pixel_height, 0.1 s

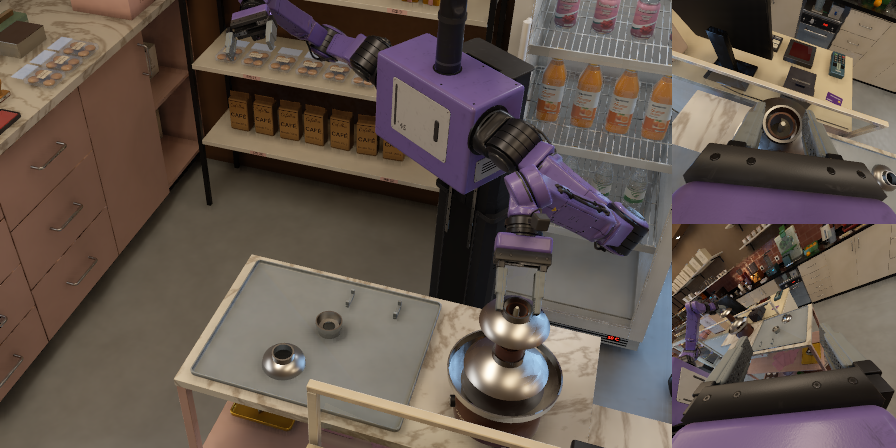R -212 938 1751, 0 23 -97, -94 32 8, 94. L 309 1013 967, -13 60 -79, -99 0 16, 52. Camera 1319, 0 65 76, 100 0 0

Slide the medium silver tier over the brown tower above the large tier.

R249047381500500500500 L516313286500500500490
